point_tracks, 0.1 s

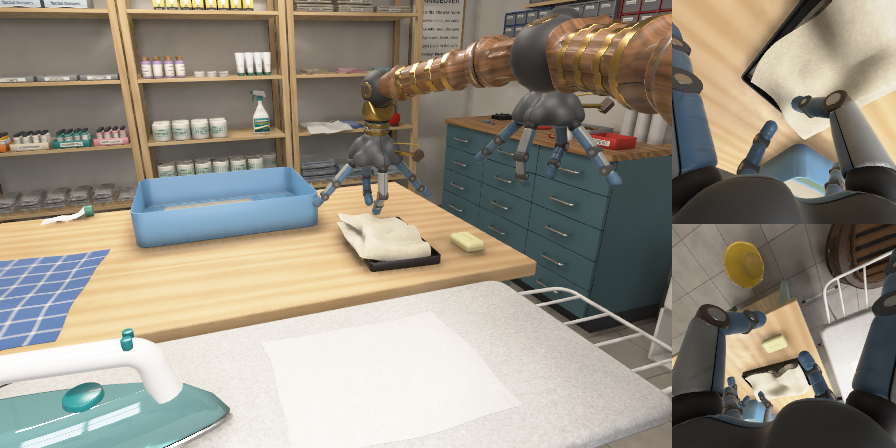R 428 -102 950, 1 94 35, -79 22 -58, 75, tips 0 -47 179, 146 0 158, 0 47 179, -146 0 158. L 93 -52 1140, -1 90 44, 24 43 -87, 37, tips 0 28 179, 144 0 159, 0 -29 179, -144 0 159. Camera 424, -2 -94 -35
0: (546.1, 116.7, 0.908)
1: (549.2, 171.1, 0.977)
2: (525.5, 178.4, 0.922)
3: (0.000, -0.047, 0.179)
4: (0.146, 0.000, 0.158)
5: (0.000, 0.047, 0.179)
6: (-0.146, 0.000, 0.158)
10: (374.2, 156.7, 1.088)
11: (375.5, 206.9, 1.115)
12: (368.4, 198.1, 1.165)
13: (0.000, 0.028, 0.179)
14: (0.144, 0.000, 0.159)
15: (0.000, -0.029, 0.179)
16: (-0.144, 0.000, 0.159)

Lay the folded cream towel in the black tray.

0: (545.8, 116.8, 0.909)
1: (549.0, 171.2, 0.977)
2: (525.2, 178.5, 0.923)
3: (0.000, -0.048, 0.178)
5: (0.000, 0.047, 0.178)
10: (372.9, 162.2, 1.092)
11: (374.2, 212.0, 1.120)
12: (367.2, 203.0, 1.170)
13: (0.000, 0.029, 0.179)
14: (0.146, 0.000, 0.157)
16: (-0.146, 0.000, 0.157)
